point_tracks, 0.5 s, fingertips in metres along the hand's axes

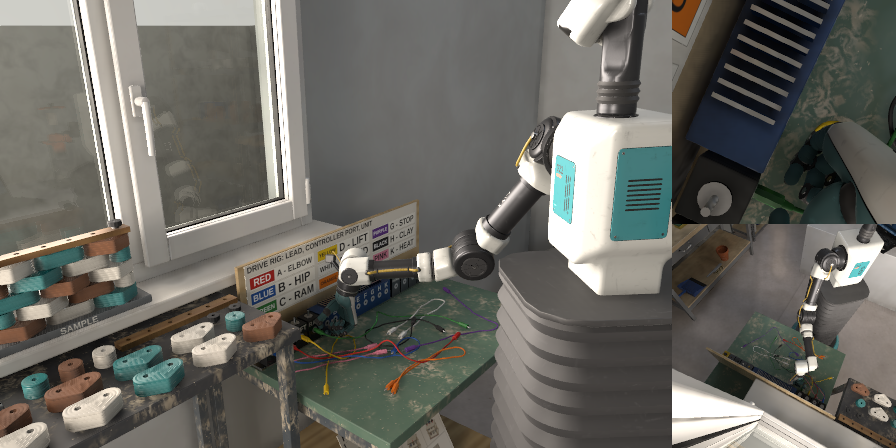R -39 301 1516, -67 73 -13, 49 56 67, 11, tips 18 28 106, 17 66 108, 6 44 74, -10 41 65, -22 40 58. Base. Camera 783, -4 -95 -30
0: (349.9, 299.4, 1.531)
1: (317.9, 329.5, 1.505)
2: (323.6, 334.4, 1.526)
3 thumb: (0.018, 0.028, 0.106)
4 index: (0.017, 0.066, 0.108)
5 middle: (0.006, 0.044, 0.074)
6 ring: (-0.010, 0.041, 0.065)
7 little: (-0.022, 0.040, 0.058)
base: (0.000, 0.000, 0.000)

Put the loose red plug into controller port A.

0: (362.7, 290.6, 1.532)
1: (333.9, 323.3, 1.504)
2: (336.1, 324.7, 1.534)
3 thumb: (0.017, 0.028, 0.106)
5 middle: (0.006, 0.043, 0.074)
6 ring: (-0.010, 0.040, 0.066)
7 little: (-0.021, 0.039, 0.060)
